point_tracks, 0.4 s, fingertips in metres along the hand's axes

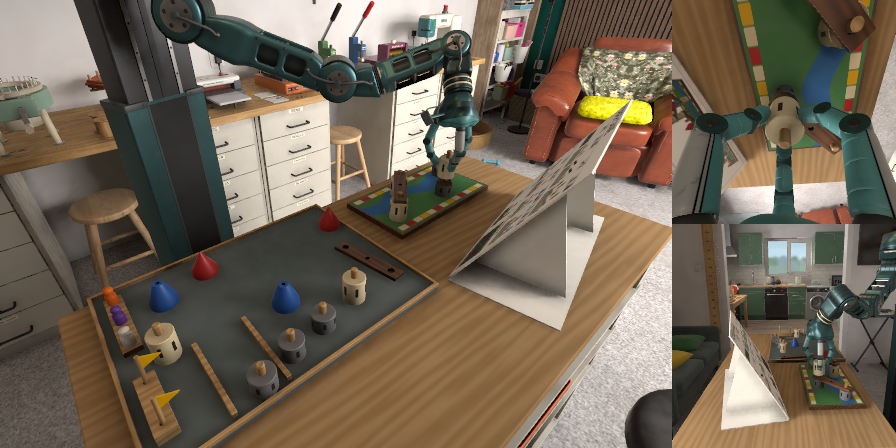R 269 -151 871, 2 83 55, -5 -55 83, 35, tips 0 -25 152, 23 13 152, -23 13 152. Base. Camera 470, -2 -83 -56
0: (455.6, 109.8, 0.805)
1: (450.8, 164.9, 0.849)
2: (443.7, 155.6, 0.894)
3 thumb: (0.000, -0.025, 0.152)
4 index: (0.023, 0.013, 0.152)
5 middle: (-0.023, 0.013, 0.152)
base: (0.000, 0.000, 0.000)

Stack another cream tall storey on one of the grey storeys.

0: (454.8, 113.7, 0.810)
1: (449.1, 166.9, 0.860)
2: (444.1, 160.1, 0.893)
3 thumb: (0.000, -0.017, 0.150)
4 index: (0.014, 0.007, 0.149)
5 middle: (-0.014, 0.008, 0.149)
